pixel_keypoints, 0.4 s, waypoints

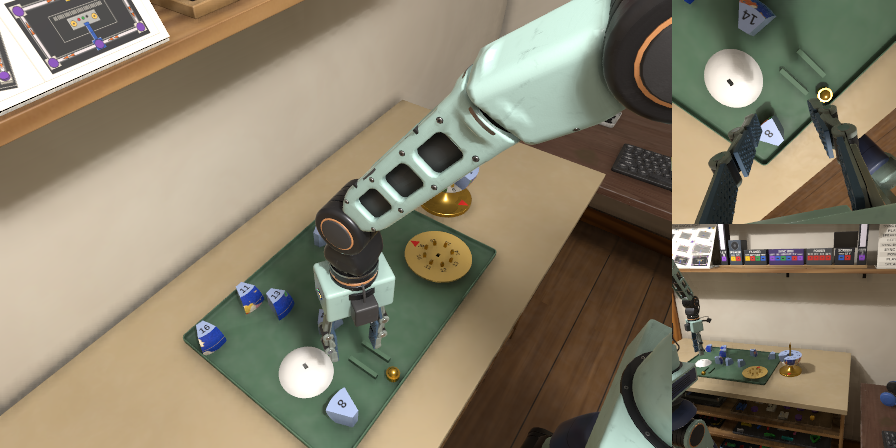R 29 186 738, 3 69 72, 95 -25 20, 58. Base. Camera 791, -3 -70 -72

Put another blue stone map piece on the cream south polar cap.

R500689481480765476523730489 B500500500
